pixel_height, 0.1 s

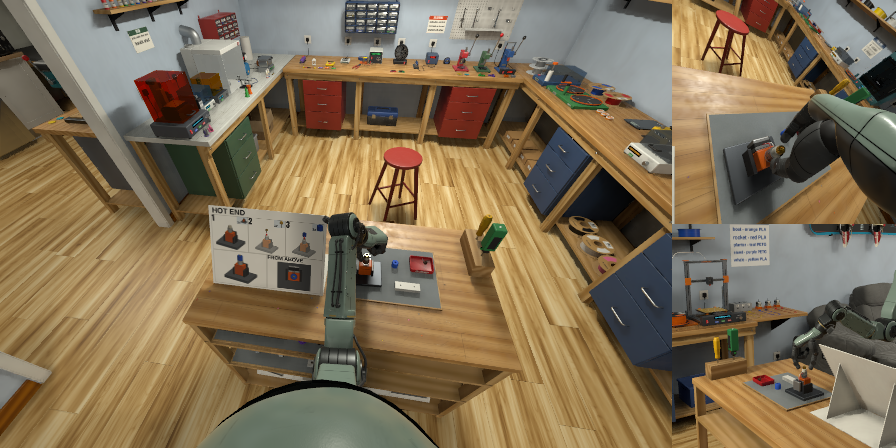R 109 729 574, 0 100 -1, 80 0 60, 17, tips 19 30 149, 20 82 150, 8 51 87, -13 48 79. Base. Camera 865, 0 71 70, 100 0 0

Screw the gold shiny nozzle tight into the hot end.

R366253137500470501499t500500500i500500500m500501502r500500500 B500500500
